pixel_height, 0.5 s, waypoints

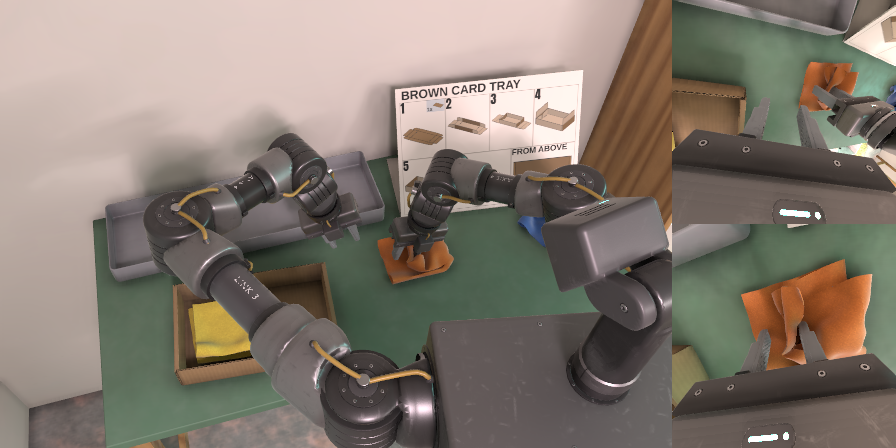R 132 1180 827, -19 98 9, 95 16 27, 40. L -6 1076 791, 27 95 15, 94 -29 15, 39. Base. Camera 1203, -2 79 61, 100 2 0

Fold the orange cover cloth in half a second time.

R403251026501500502505 L339237131500500499500
